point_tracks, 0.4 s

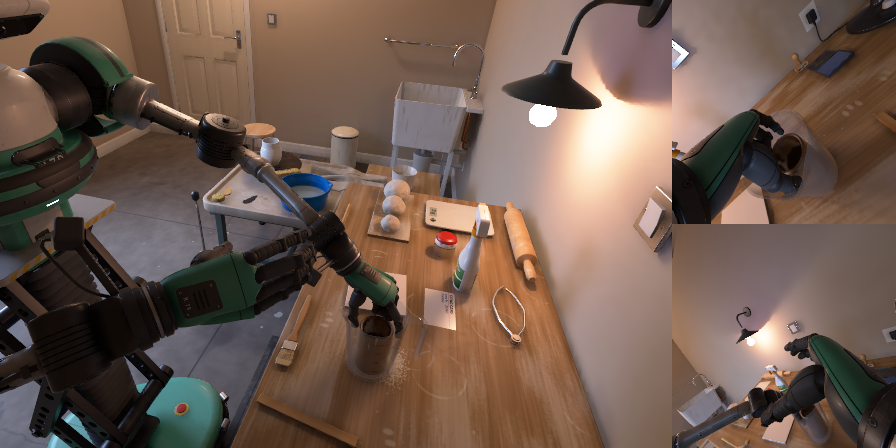R -94 26 488, 30 -32 90, 93 -11 -35, 96, tips 15 -12 123, 21 106 124, 4 106 125, -13 107 122, -28 104 102. L 80 203 748, 6 87 50, -93 -14 35, 50, tips 15 -3 125, 15 -91 126, 6 -45 63, -10 -43 56, -22 -42 51. Camera 684, 6 -83 -55
0: (205.2, 286.9, 0.380)
1: (224.8, 247.2, 0.508)
2: (302.8, 238.8, 0.467)
3: (0.015, -0.012, 0.123)
4: (0.021, 0.106, 0.124)
5: (0.004, 0.106, 0.125)
6: (-0.013, 0.107, 0.122)
7: (-0.028, 0.104, 0.102)
10: (375.0, 277.8, 0.688)
11: (358.6, 322.1, 0.760)
12: (392.7, 330.3, 0.735)
13: (0.015, -0.003, 0.125)
14: (0.015, -0.091, 0.126)
15: (0.006, -0.045, 0.063)
16: (-0.010, -0.043, 0.056)
17: (-0.022, -0.042, 0.051)

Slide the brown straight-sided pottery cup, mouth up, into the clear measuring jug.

0: (204.9, 286.4, 0.380)
1: (224.7, 246.9, 0.508)
2: (302.5, 238.4, 0.467)
10: (376.9, 249.6, 0.657)
11: (360.8, 299.1, 0.728)
12: (395.3, 306.4, 0.704)
14: (0.015, -0.090, 0.125)
15: (0.006, -0.043, 0.074)
16: (-0.010, -0.040, 0.066)
17: (-0.021, -0.039, 0.060)
